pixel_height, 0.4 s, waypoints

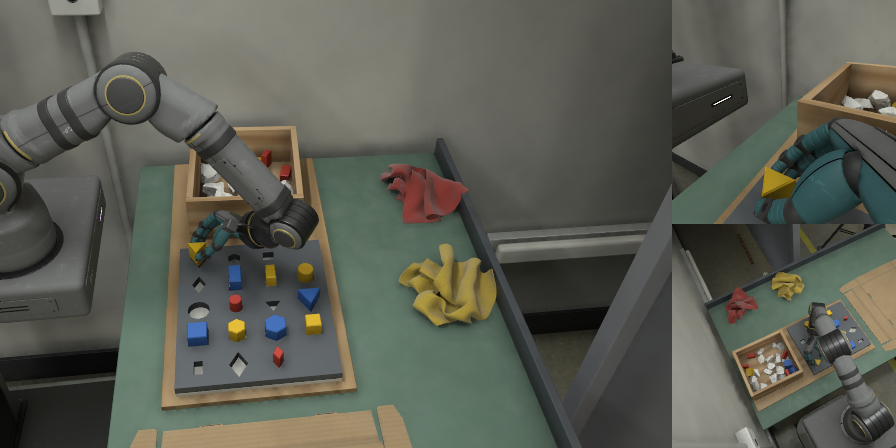R -202 827 832, -69 70 -20, -30 -1 96, 23, tips 13 21 105, 17 57 105, 3 56 105. Base. Camera 897, 3 67 74, 100 -5 0

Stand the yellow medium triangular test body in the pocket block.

R199248066500499500490t500507499i501495499m500498499 B500500500
